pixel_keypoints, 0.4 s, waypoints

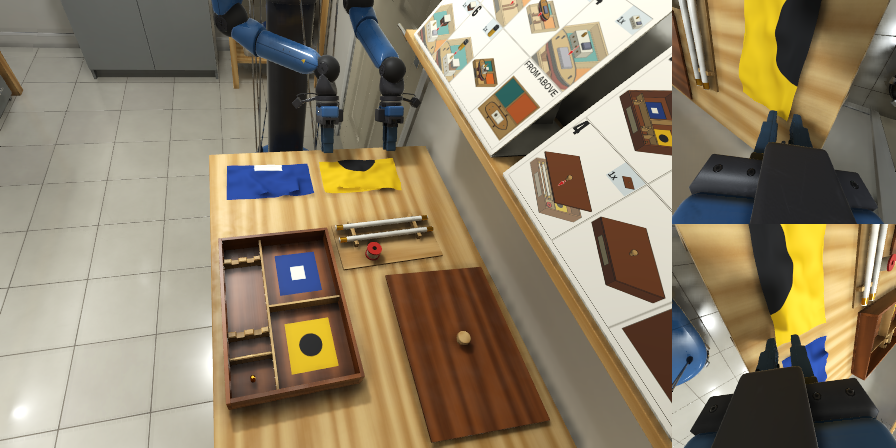R -27 -231 1146, 0 94 33, 23 32 -92, 21. L 168 -246 1191, 0 94 33, -23 -32 92, 21. Base. Camera 1619, 13 -60 -79

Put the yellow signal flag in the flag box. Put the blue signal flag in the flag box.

R482323466480384477478388477 L548323467543381479551384484 B500500500
